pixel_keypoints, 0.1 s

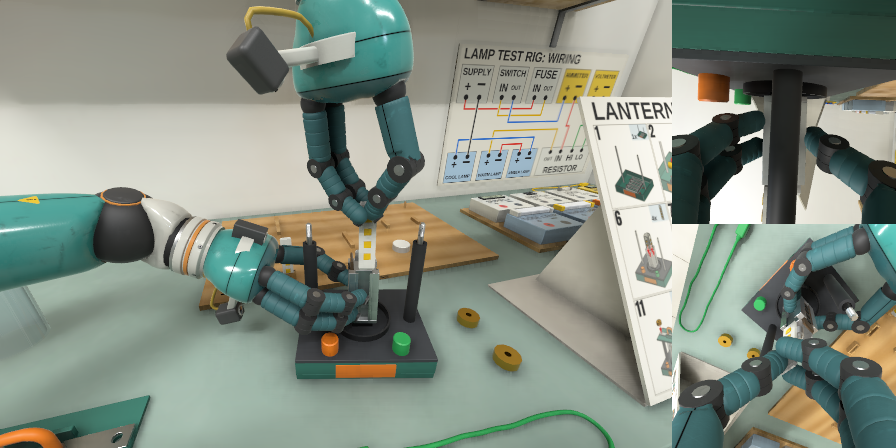R 28 -17 236, 18 86 48, -75 -19 63, 0, tips 0 -6 144, 12 2 145, -12 5 146. L 13 74 296, 94 31 14, -1 -41 91, 26, tips 0 22 145, 12 -21 146, -12 -20 147. Base. Head -16 24. Camera 1078, 0 -91 -41

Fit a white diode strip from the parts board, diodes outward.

R506233503538474501519469502t500506498i500497499m500493497 L404551500510586479512612524t500486495i500509497m500511496 E500500
